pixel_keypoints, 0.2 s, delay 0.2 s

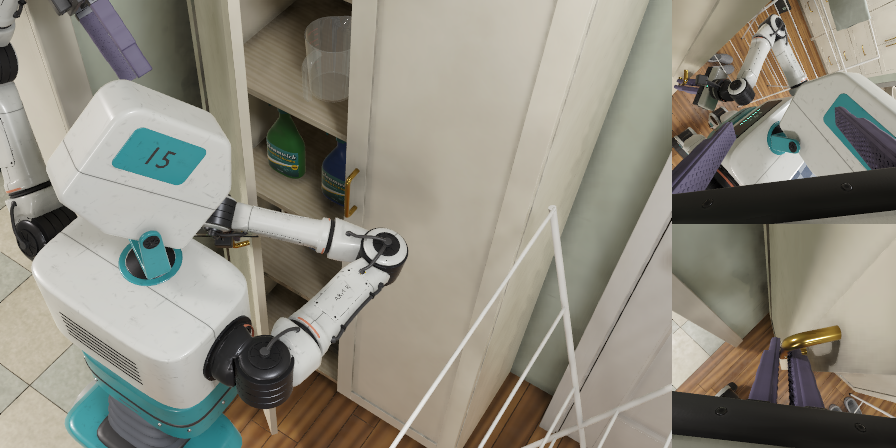R -217 22 1702, -3 17 99, 100 1 3, 11. L -310 -234 1253, 51 81 29, 39 8 -92, 128. Camera 2370, 2 -63 -78

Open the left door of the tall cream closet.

R389499500383513500408514500 L251167500
